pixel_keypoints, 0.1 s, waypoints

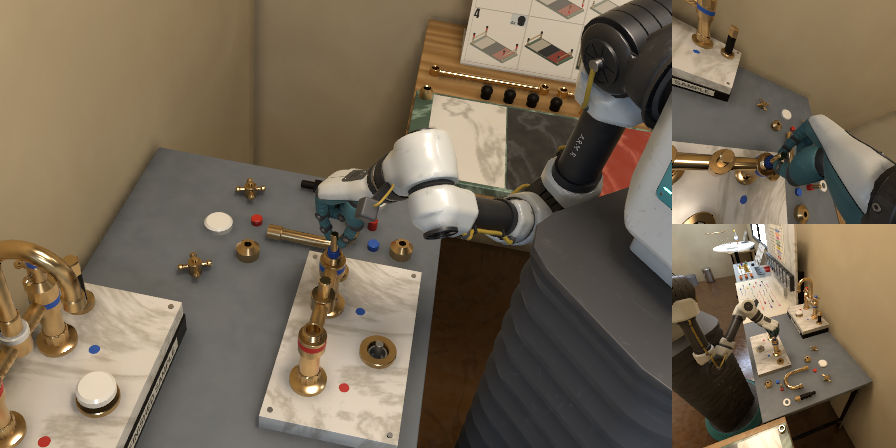R 0 18 1078, -10 71 69, -81 -46 36, 0, tips 15 36 124, 16 57 125, 7 45 63, -10 43 56, -22 42 51. Base. Camera 938, 8 -72 -69

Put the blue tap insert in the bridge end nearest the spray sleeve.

R507431506506527504492516505t502511497i501491497m500500500r500500500l501499501 B500499500
